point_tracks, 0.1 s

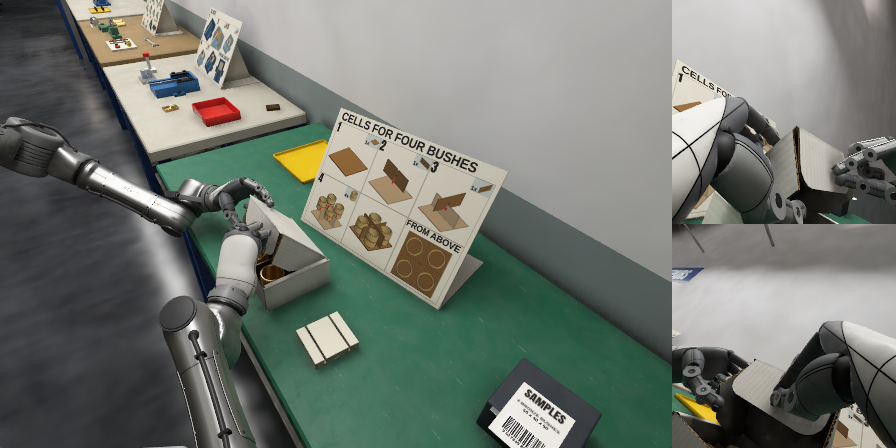R -154 25 729, 19 -23 95, 9 -96 -25, 0, tips 18 49 134, 18 59 136, 7 47 76, -11 44 67. L -171 -16 806, 57 65 -50, -68 72 15, 40, tips 13 -14 134, 17 -93 136, 7 -47 81, -11 -43 71. Base. Camera 624, 0 -78 -63
0: (226.4, 255.8, 0.615)
1: (254.9, 241.1, 0.732)
2: (255.3, 231.2, 0.727)
3: (0.018, 0.049, 0.134)
4: (0.018, 0.059, 0.136)
5: (0.007, 0.047, 0.076)
6: (-0.011, 0.044, 0.067)
10: (230.3, 182.1, 0.866)
11: (245.8, 225.5, 0.810)
12: (264.0, 205.4, 0.801)
13: (0.013, -0.014, 0.134)
14: (0.017, -0.093, 0.136)
15: (0.007, -0.047, 0.081)
16: (-0.011, -0.043, 0.071)
base: (0.000, 0.000, 0.000)

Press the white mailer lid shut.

0: (226.9, 256.0, 0.616)
1: (255.5, 241.5, 0.733)
2: (255.9, 231.6, 0.728)
3: (0.020, 0.060, 0.130)
4: (0.020, 0.043, 0.130)
5: (0.007, 0.047, 0.073)
6: (-0.011, 0.044, 0.064)
10: (235.1, 175.2, 0.867)
11: (243.8, 223.1, 0.819)
12: (264.3, 204.9, 0.803)
13: (0.012, -0.011, 0.134)
